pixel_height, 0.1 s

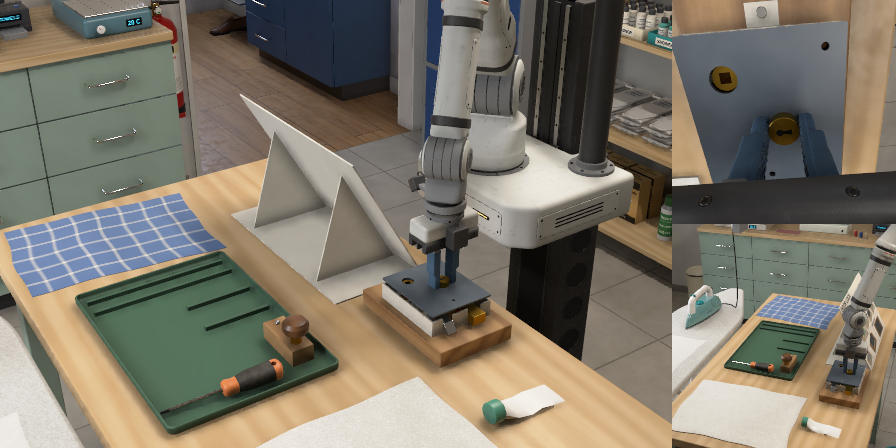R 163 845 1369, 0 100 -1, 85 0 53, 24. Base. Camera 933, -1 47 88, 100 2 0

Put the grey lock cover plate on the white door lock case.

R441277088500500500490
